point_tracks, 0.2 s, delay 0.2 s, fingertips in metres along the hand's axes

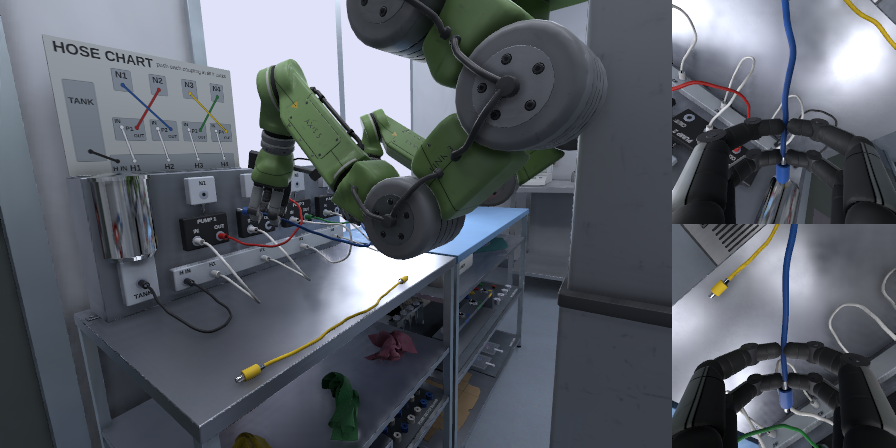R 59 3 890, -16 97 18, -95 -11 -29, 1, tips 19 -9 131, 18 8 131, -18 10 131, -18 -9 131. L -135 -8 677, -20 84 50, -12 49 -87, 1, tips 19 10 130, 18 -7 129, -18 -9 130, -18 9 130. Base. Camera 1163, -5 -98 -18
0: (365.3, 179.0, 0.869)
1: (360.9, 224.5, 0.894)
2: (353.4, 223.6, 0.887)
3 thumb: (0.019, -0.009, 0.131)
4 index: (0.018, 0.008, 0.131)
5 middle: (-0.018, 0.010, 0.131)
6 ring: (-0.018, -0.009, 0.131)
10: (274.5, 163.5, 0.617)
11: (266.1, 221.5, 0.668)
12: (269.2, 216.4, 0.686)
13 thumb: (0.019, 0.010, 0.130)
14 index: (0.018, -0.007, 0.129)
15 middle: (-0.018, -0.009, 0.130)
16 ring: (-0.018, 0.009, 0.130)
base: (0.000, 0.000, 0.000)

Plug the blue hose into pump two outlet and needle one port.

0: (348.2, 172.3, 0.883)
1: (340.4, 217.4, 0.894)
2: (334.7, 216.2, 0.881)
3 thumb: (0.019, -0.004, 0.127)
4 index: (0.018, -0.002, 0.125)
5 middle: (-0.018, 0.000, 0.125)
6 ring: (-0.018, 0.001, 0.126)
10: (259.8, 147.6, 0.632)
11: (255.2, 202.6, 0.696)
12: (261.8, 198.8, 0.710)
13 thumb: (0.018, 0.005, 0.127)
14 index: (0.018, -0.001, 0.126)
15 middle: (-0.018, 0.000, 0.125)
16 ring: (-0.018, 0.001, 0.125)
